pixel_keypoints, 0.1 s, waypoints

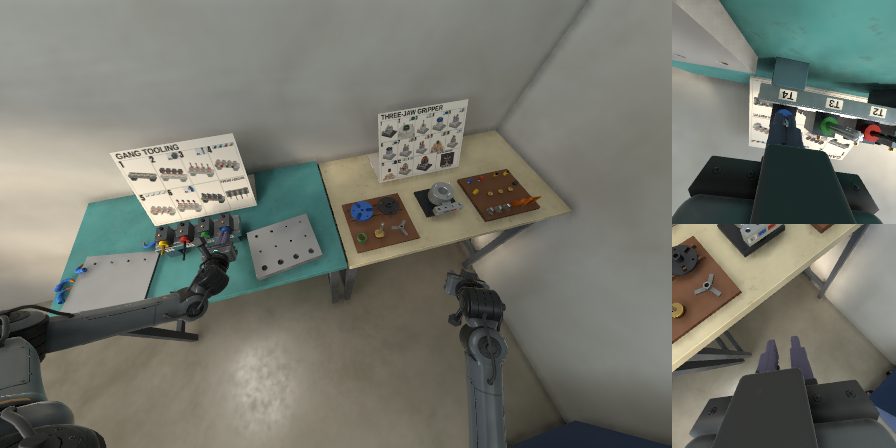R 380 165 706, 26 -8 96, 95 20 -24, 20. L -401 45 809, -22 -56 80, -97 21 -12, 5. Base. Head 15 60. Camera 1675, 0 -51 -86

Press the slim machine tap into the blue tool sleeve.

R630596501612573501625578501 L382550504386516503390515502 B500500500 E497500
